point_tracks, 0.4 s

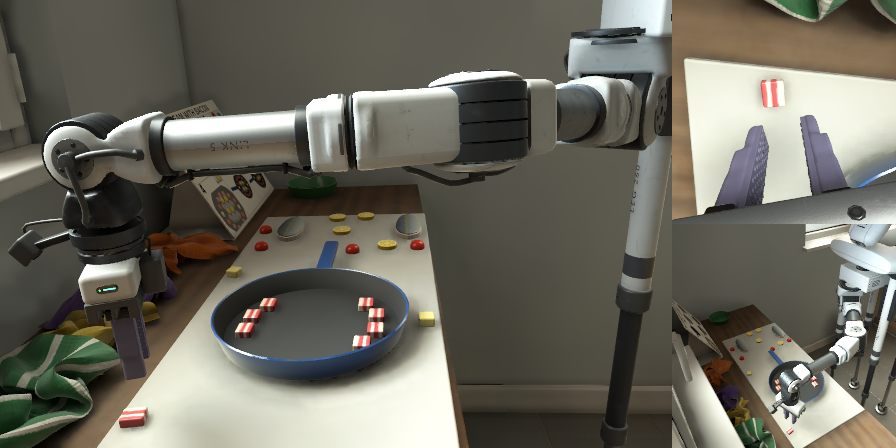R -214 143 581, 7 94 33, -23 -30 92, 27. Base. Camera 391, -6 -95 -31
0: (112.6, 252.7, 0.541)
1: (132.7, 368.4, 0.559)
2: (137.6, 345.2, 0.602)
base: (0.000, 0.000, 0.000)

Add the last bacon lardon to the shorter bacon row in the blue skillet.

0: (101.0, 266.3, 0.537)
1: (118.0, 383.5, 0.553)
2: (127.2, 359.0, 0.597)
